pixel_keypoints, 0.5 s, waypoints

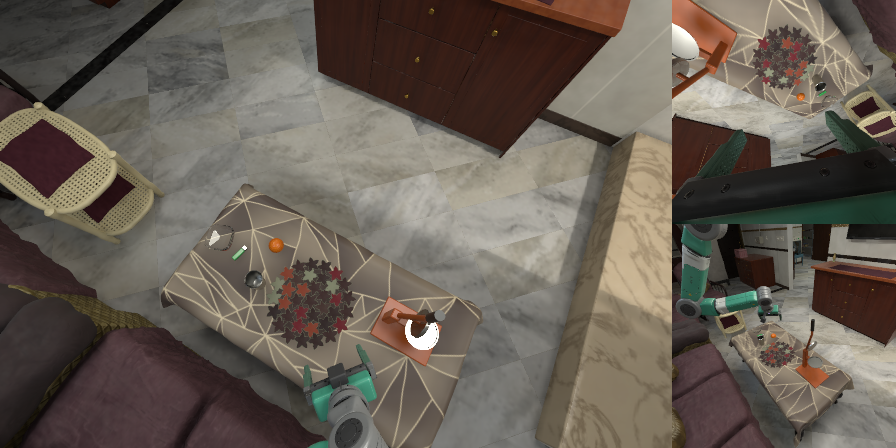R -4 299 638, -17 -12 98, -94 32 -13, 110. Base. Camera 1253, 0 -36 -93

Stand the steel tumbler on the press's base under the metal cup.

R507743715
